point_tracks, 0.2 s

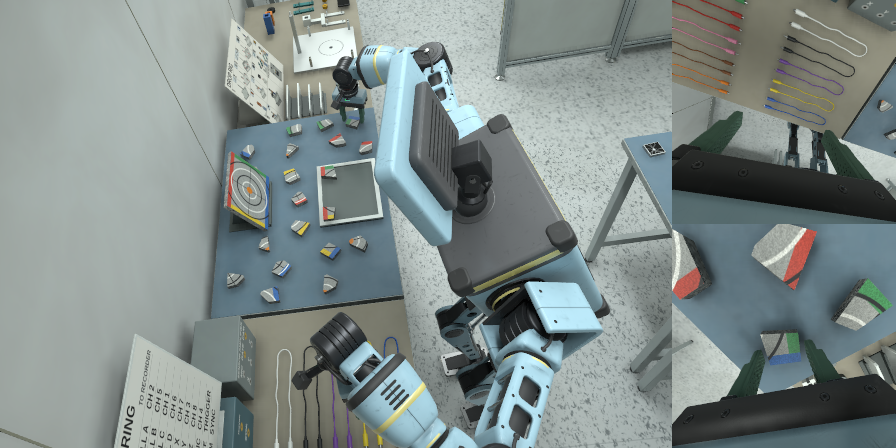R 61 -377 1843, 15 57 81, -94 -17 29, 56. L 37 308 998, 16 57 80, -19 -78 59, 110. Base. Camera 2158, -15 -57 -80
0: (347.9, 91.1, 1.746)
1: (362.4, 118.5, 1.832)
2: (342.1, 116.2, 1.854)
10: (345.3, 359.9, 0.902)
11: (347.1, 351.0, 1.037)
12: (361.4, 415.9, 0.960)
base: (0.000, 0.000, 0.000)

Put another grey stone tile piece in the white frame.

0: (347.9, 91.1, 1.746)
1: (357.3, 117.8, 1.837)
2: (347.2, 116.7, 1.848)
